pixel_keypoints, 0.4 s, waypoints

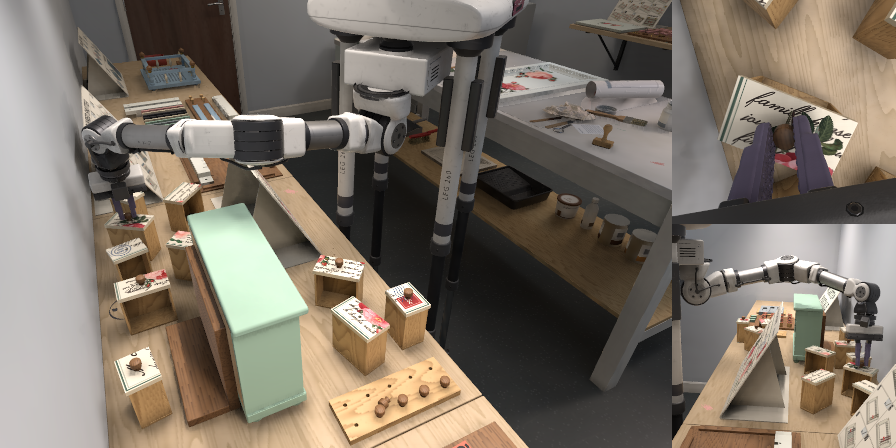R -509 -28 1119, -9 72 69, 89 -24 37, 16. Base. Camera 718, 0 -83 -55

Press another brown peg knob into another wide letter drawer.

R279422498287481501296479495 B500500500
